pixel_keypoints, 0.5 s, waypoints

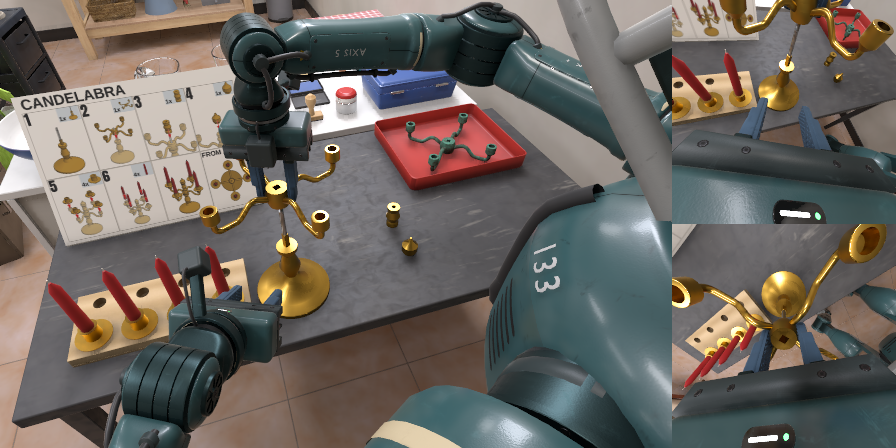R -86 -48 606, 3 70 71, 100 5 -9, 35. L -105 96 541, 13 -17 98, 99 8 -12, 44. Base. Camera 635, -3 -70 -71

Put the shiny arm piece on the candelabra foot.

R430352514436456509449457514 L382668499
